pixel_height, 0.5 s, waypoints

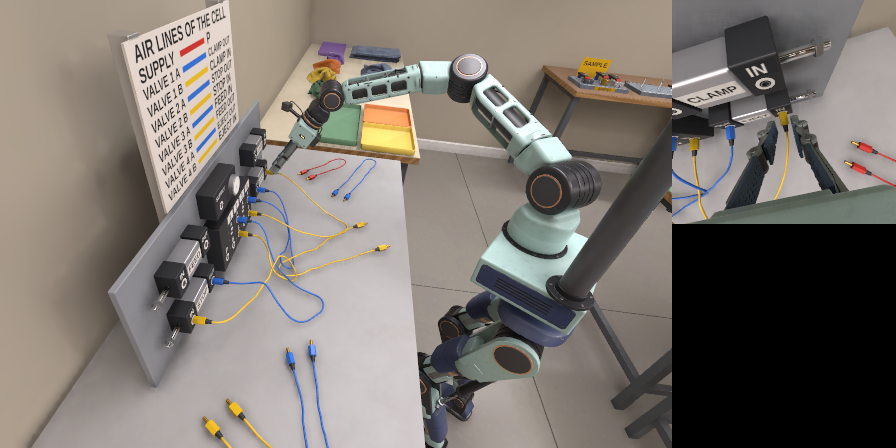R -135 580 1005, -54 84 5, 10 0 99, 25. Base. Camera 692, 5 62 78, 100 -8 0

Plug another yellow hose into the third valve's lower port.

R310159156495543485500 B500500500
